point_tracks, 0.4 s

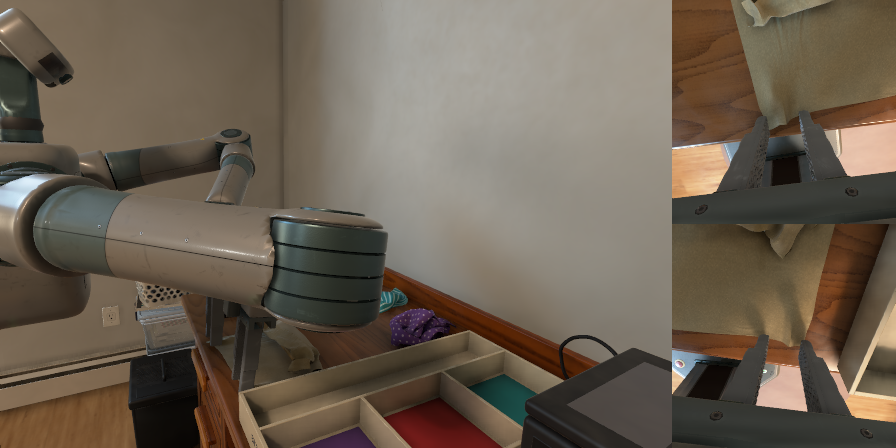R -166 275 689, -14 98 11, 49 16 -86, 36. L -268 244 849, -8 99 14, 49 16 -86, 36. Base. Camera 423, 2 -98 -18
0: (249.4, 313.0, 0.676)
1: (237.5, 370.0, 0.713)
2: (246.4, 385.9, 0.665)
10: (214.7, 281.4, 0.832)
11: (215.8, 339.6, 0.825)
12: (210.2, 329.1, 0.873)
base: (0.000, 0.000, 0.000)

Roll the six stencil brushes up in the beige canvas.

0: (249.3, 317.8, 0.678)
1: (237.5, 374.4, 0.715)
2: (246.4, 390.6, 0.666)
10: (215.1, 285.2, 0.834)
11: (216.2, 343.3, 0.827)
12: (210.5, 332.7, 0.875)
